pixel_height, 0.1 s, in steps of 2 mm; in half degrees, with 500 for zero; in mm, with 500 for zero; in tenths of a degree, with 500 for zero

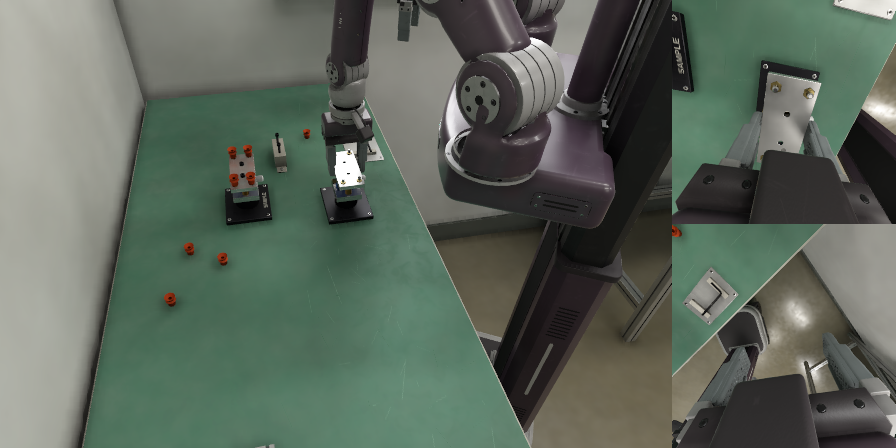R 182 488 1252, 0 100 0, 34 0 94, 94. L 19 627 850, 0 100 0, 98 0 19, 54. Base. Camera 1554, 0 68 73, 100 1 0

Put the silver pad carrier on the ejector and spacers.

R408027533500500500500 L346167463500500500490 B500500500
